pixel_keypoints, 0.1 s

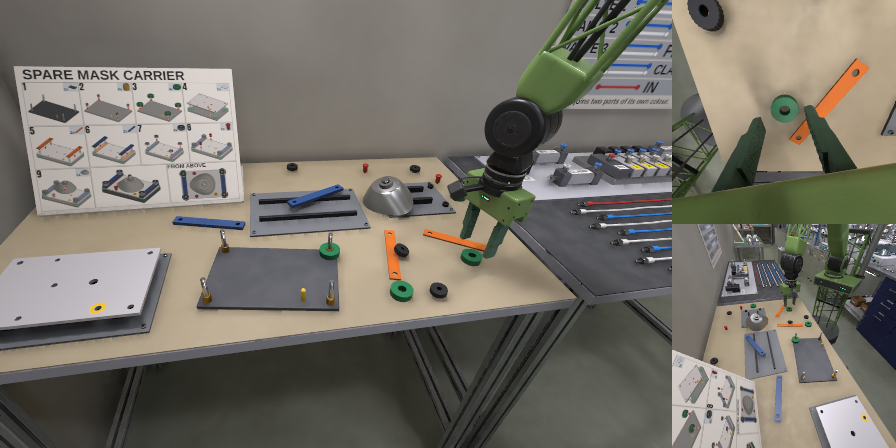R 275 42 668, -6 82 58, -43 -54 72, 52. Base. Camera 446, 6 -81 -58

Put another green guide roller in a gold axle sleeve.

R659452501652548501626516501 B500500500
